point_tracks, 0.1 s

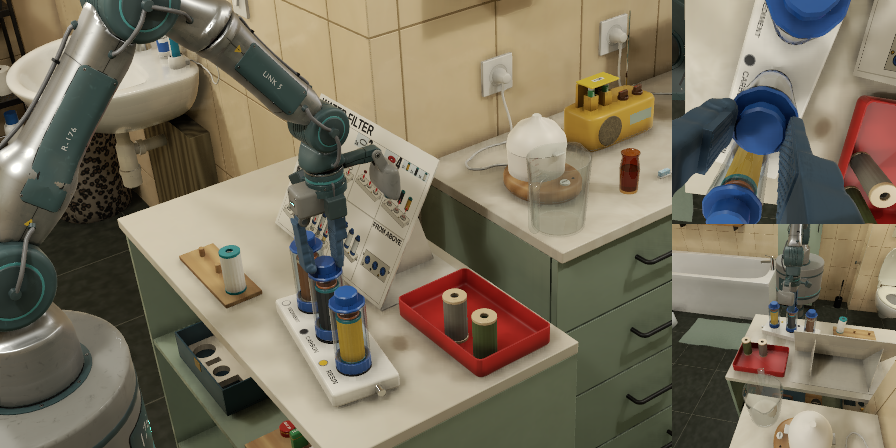R -3 57 1651, 10 86 51, 91 -28 31, 37. Base. Camera 1838, -10 -86 -50
0: (325.7, 194.9, 1.590)
1: (317.6, 261.9, 1.642)
2: (348.1, 252.0, 1.660)
base: (0.000, 0.000, 0.000)

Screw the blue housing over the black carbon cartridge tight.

0: (325.8, 198.2, 1.583)
1: (327.4, 260.4, 1.645)
2: (339.2, 260.3, 1.642)
